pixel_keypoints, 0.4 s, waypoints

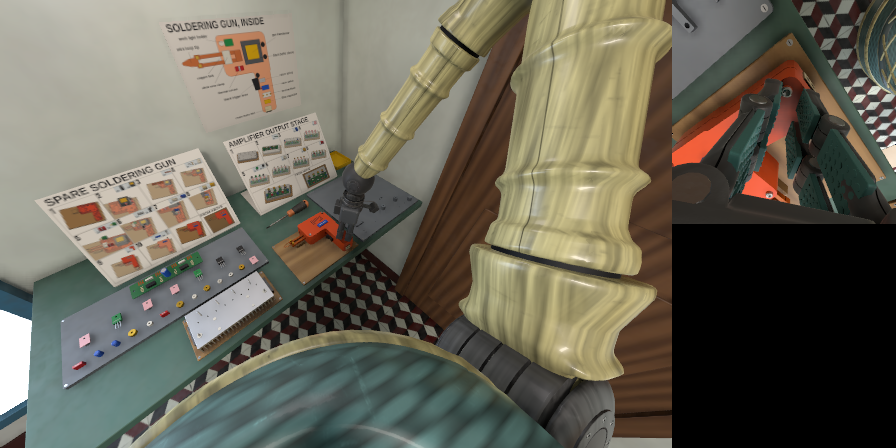R 30 31 768, -12 66 74, -21 71 -67, 16. Base. Head -27 47. Camera 1454, 0 -68 -73

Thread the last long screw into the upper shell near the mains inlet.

R514475502507512483511520496 B500500500 E501500
